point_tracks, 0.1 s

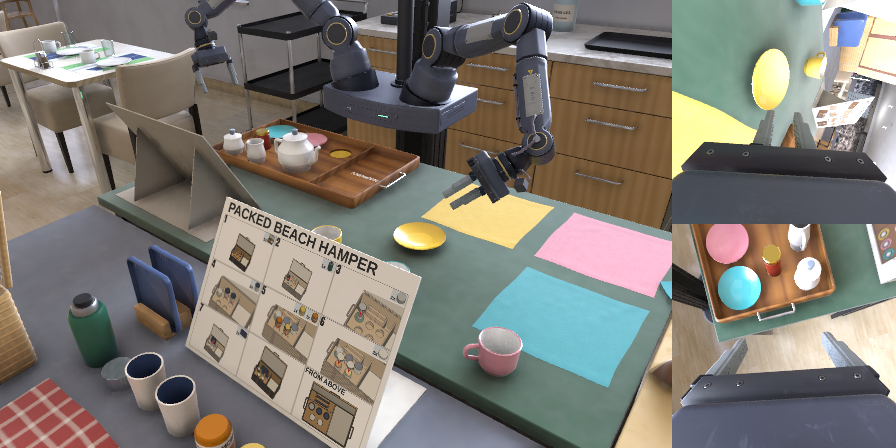R -395 -471 1852, 31 93 18, -76 36 -55, 109. L 273 -60 1285, -82 51 25, -56 -70 -44, 26. Base. Camera 711, -3 -86 -51
0: (206.4, 49.5, 1.831)
1: (235.2, 80.3, 1.888)
2: (202.1, 88.6, 1.817)
10: (496.7, 170.6, 1.255)
11: (446.3, 190.6, 1.274)
12: (455.5, 204.7, 1.295)
base: (0.000, 0.000, 0.000)

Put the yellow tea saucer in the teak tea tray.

0: (206.4, 49.6, 1.831)
1: (235.2, 80.4, 1.888)
2: (202.0, 88.7, 1.817)
10: (499.0, 183.9, 1.251)
11: (448.8, 204.6, 1.267)
12: (458.0, 218.3, 1.289)
